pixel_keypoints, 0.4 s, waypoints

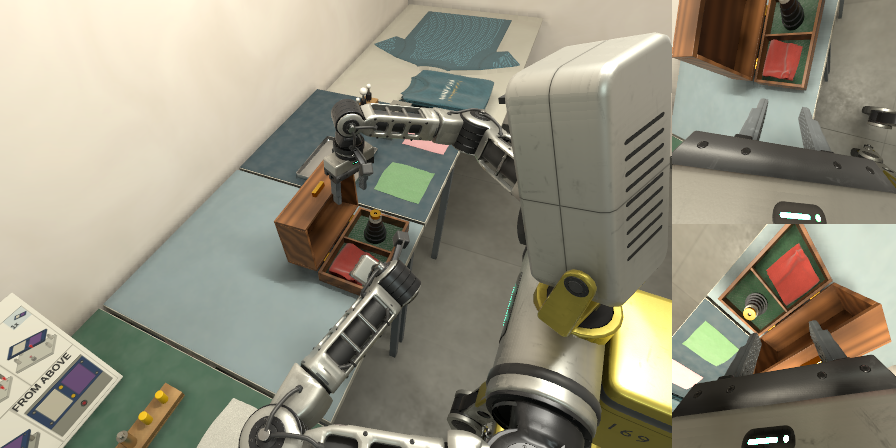R 35 -80 990, 5 67 74, -79 48 -38, 68. L 73 120 861, -12 11 99, 81 58 3, 44. Base. Camera 910, -6 -68 -73

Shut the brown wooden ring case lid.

R498378510511421516487453501 L546585500546596500520568500
